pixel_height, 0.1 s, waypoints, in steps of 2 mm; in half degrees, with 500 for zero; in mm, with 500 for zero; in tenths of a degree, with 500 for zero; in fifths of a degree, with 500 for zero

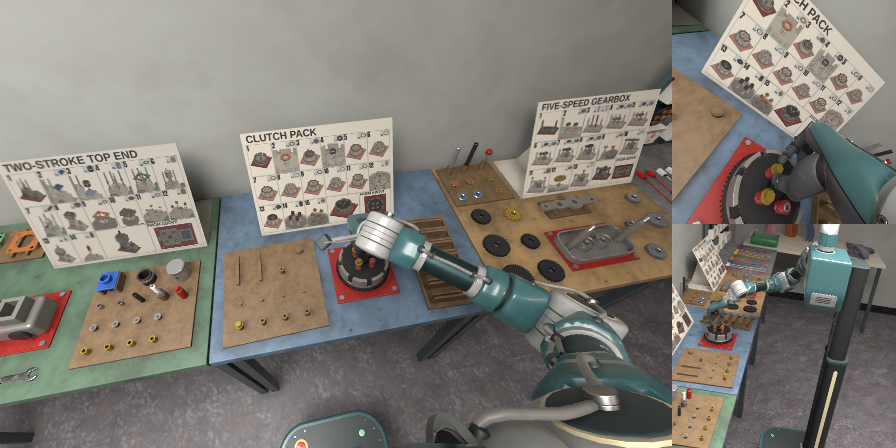R 49 622 396, 1 100 1, -15 0 99, 6, tips 14 31 125, 16 60 125, 6 45 63, -10 43 56, -22 42 51. Base. Head -11 53. Camera 1527, 0 80 60, 100 0 0

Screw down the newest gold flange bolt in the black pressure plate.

R355245452499447500504t500497500i499503500m500500505r500498504l500498504 B500500500 E497498
